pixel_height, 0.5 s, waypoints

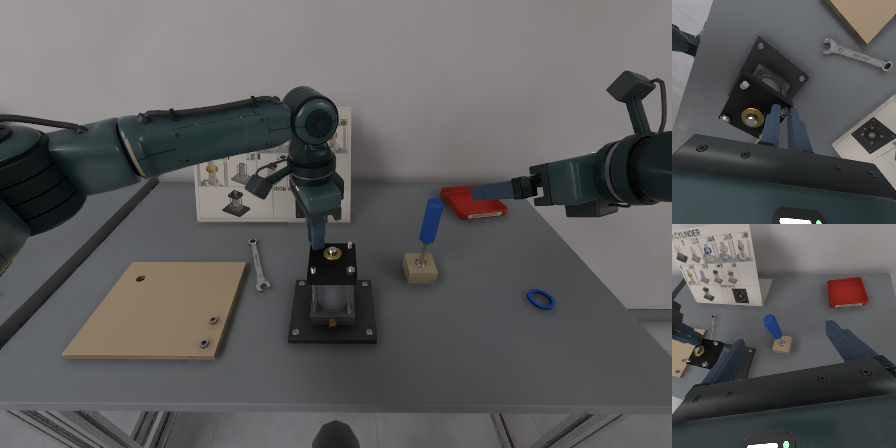R 257 216 368, -28 57 77, 94 0 34, 110. L -35 331 383, 0 100 0, -39 0 92, 12. Base. Head 0 38. Camera 495, 0 62 79, 100 0 0

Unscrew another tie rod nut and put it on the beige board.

R513184280500500500500 L315238165500369500488 B499500500 E501499
